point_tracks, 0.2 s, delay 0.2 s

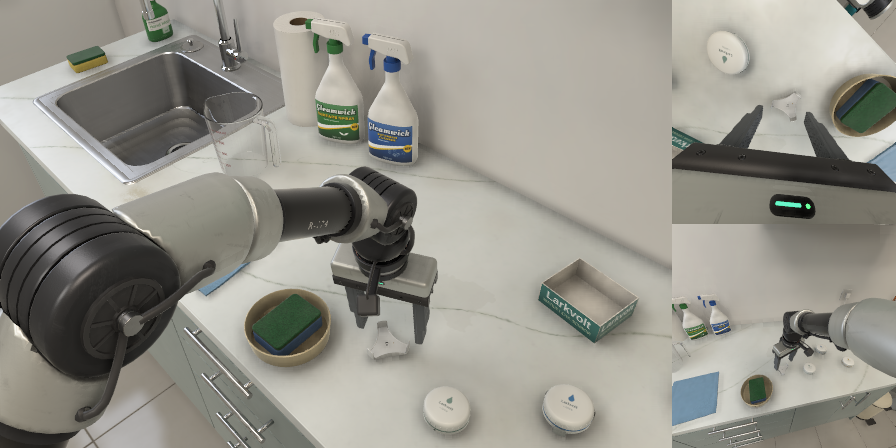R 81 149 893, 13 62 77, -93 -20 32, 78. Camera 769, -7 -74 -67
0: (384.3, 279.4, 0.800)
1: (422.3, 333.1, 0.877)
2: (358.6, 316.0, 0.909)

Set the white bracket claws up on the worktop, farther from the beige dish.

0: (385.4, 295.7, 0.824)
1: (422.4, 346.8, 0.901)
2: (360.5, 329.3, 0.933)
